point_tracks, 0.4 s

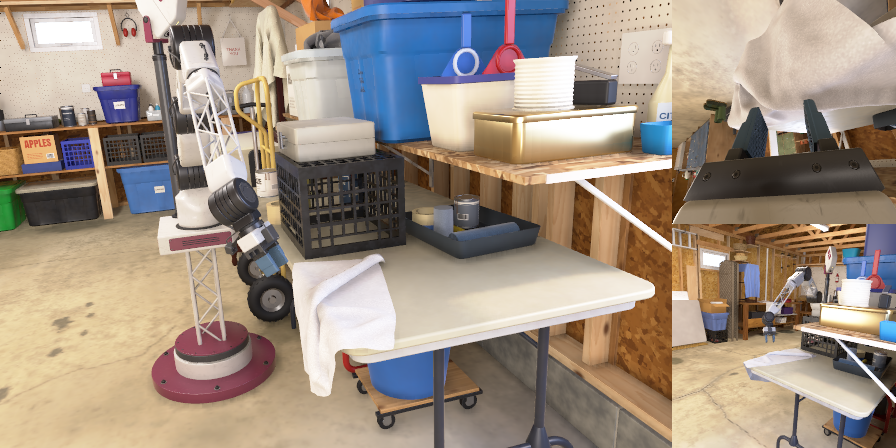R -151 103 1318, 54 84 10, 31 -31 90, 46. Camera 1270, -6 -96 -27
0: (247.9, 224.2, 1.306)
1: (268.9, 269.5, 1.289)
2: (279.9, 259.6, 1.348)

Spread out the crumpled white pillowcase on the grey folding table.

0: (230.1, 242.9, 1.377)
1: (251.1, 285.1, 1.347)
2: (265.5, 273.4, 1.412)
